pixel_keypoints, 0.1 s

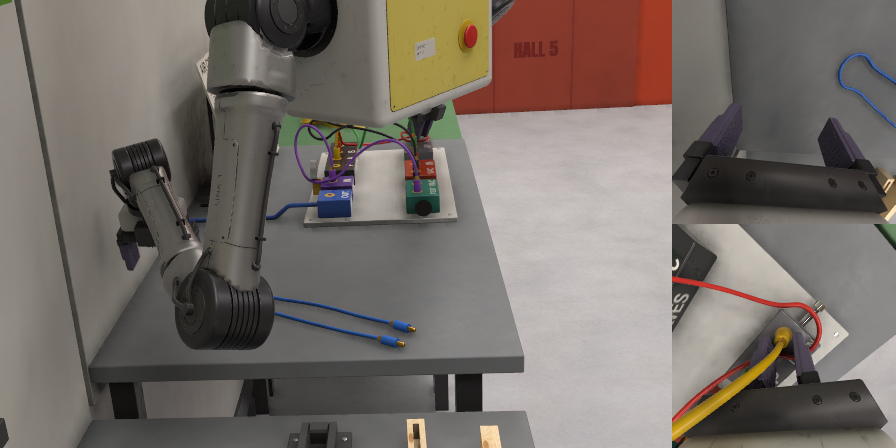R 204 -231 2249, -22 80 56, 66 -30 69, 24. L -279 56 1456, 8 82 57, 99 0 -15, 94. Base. Camera 665, -6 -93 -35

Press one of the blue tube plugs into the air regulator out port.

R594296500 L313457500 B500500500
